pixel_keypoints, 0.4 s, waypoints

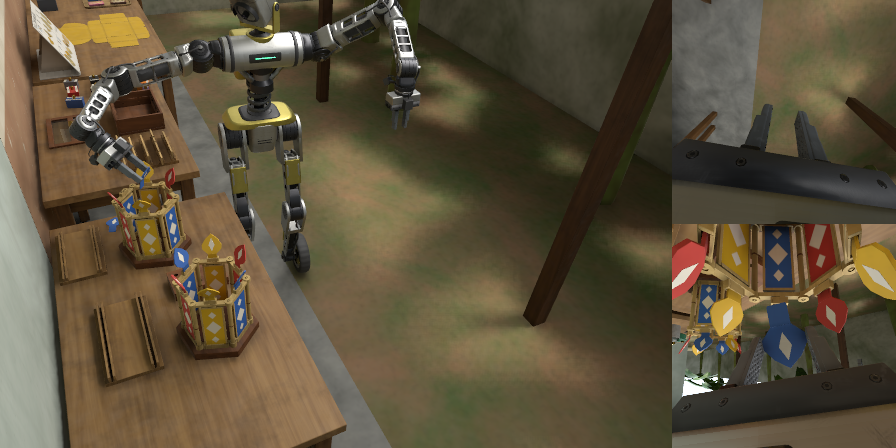R -595 -152 1612, 72 62 30, 9 -52 85, 53. L 224 -351 1861, -5 78 63, 91 -22 35, 30. Base. Camera 1233, 5 -77 -63

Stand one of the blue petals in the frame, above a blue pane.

R291397499318442497329426490 L566304500
